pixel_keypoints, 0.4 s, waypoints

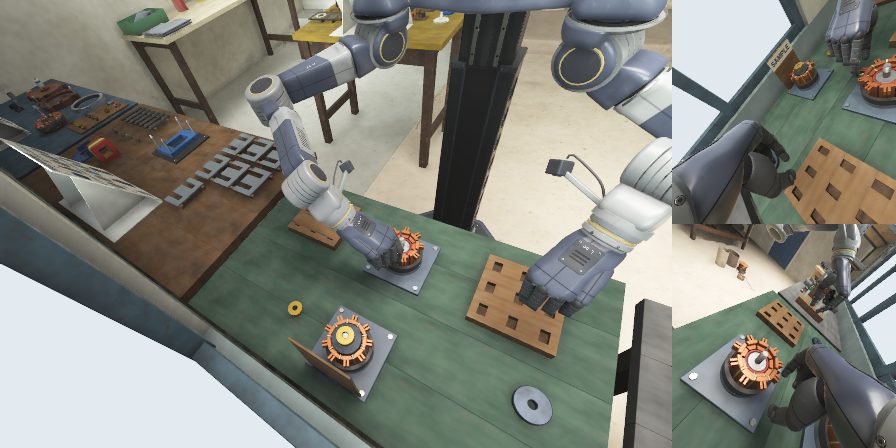R 99 73 653, 24 64 73, 87 20 -46, 29, tips 15 17 125, 16 77 126, 6 44 74, -10 40 66, -21 39 60. L 328 116 498, 17 61 77, 83 -51 22, 5, tips 15 -33 124, 16 -61 125, 7 -44 74, -10 -40 66, -22 -39 60. Base. Camera 1441, -17 -62 -77

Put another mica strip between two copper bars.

R537490504535540503556549504t500500500i500500500m500499499r500500499l500500500 L726545500702596501690610499t500500500i500501500m500500500r500500500l500500500 B500500500
